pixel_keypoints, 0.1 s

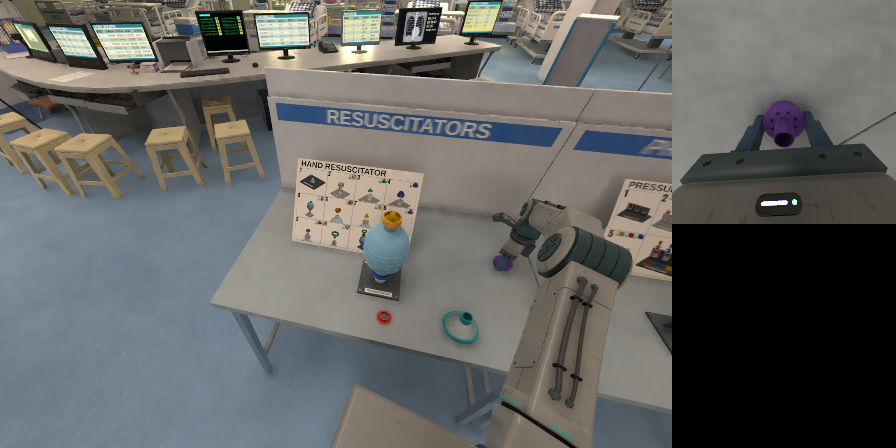R 567 130 900, 0 71 70, 75 -46 48, 55. Base. Camera 735, 0 -72 -70

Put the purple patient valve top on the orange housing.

R681510475659555479667540476 B500500500
